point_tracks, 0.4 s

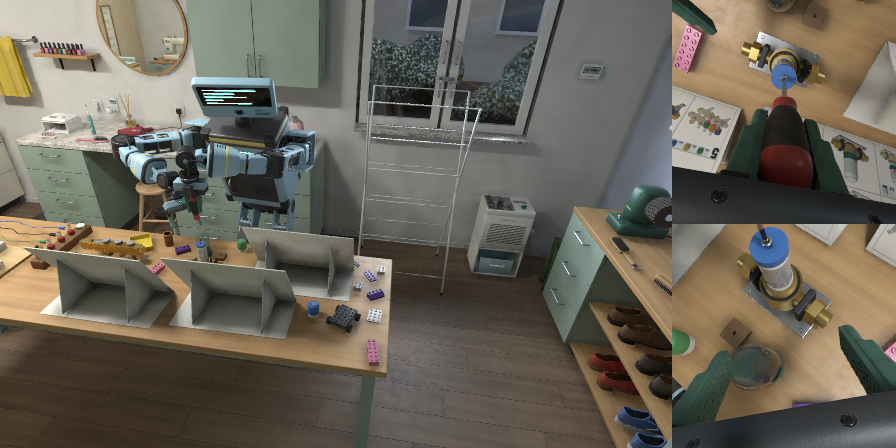R -613 12 1669, 36 93 7, -75 33 -58, 90. L -534 -57 1526, -3 86 51, 100 3 1, 29. Base. Camera 1057, 3 -86 -52
0: (176.0, 198.9, 1.661)
1: (199.6, 221.6, 1.701)
2: (174.2, 230.5, 1.637)
10: (189.2, 179.1, 1.464)
11: (200.5, 208.3, 1.526)
12: (187.6, 207.9, 1.525)
base: (0.000, 0.000, 0.000)

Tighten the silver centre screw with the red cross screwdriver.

0: (176.0, 199.1, 1.661)
1: (199.7, 221.8, 1.701)
2: (174.3, 230.6, 1.637)
10: (189.3, 179.2, 1.466)
11: (196.6, 207.1, 1.534)
12: (191.9, 209.0, 1.521)
